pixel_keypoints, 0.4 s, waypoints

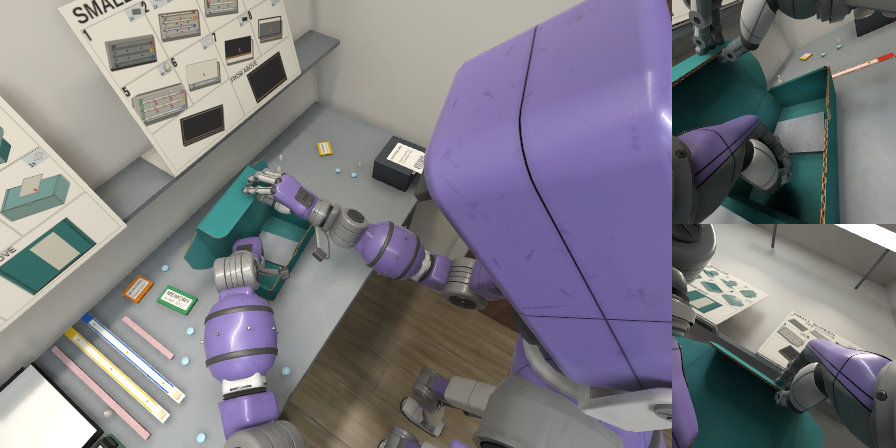R -180 -68 761, -88 -13 45, -29 -61 -74, 7, tips 16 42 123, 23 63 129, 3 65 128, -13 62 125. L -185 106 837, -1 54 84, 19 83 -53, 0, tips 15 -42 121, 21 -53 123, 4 -57 124, -12 -61 122. Base. Camera 1620, 0 -56 -83

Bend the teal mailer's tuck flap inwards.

R465451463426454482418438478t500497500i499503500m500502500r500503500 L416533519426578512425562518t500507502i501494502m500498501r500500500
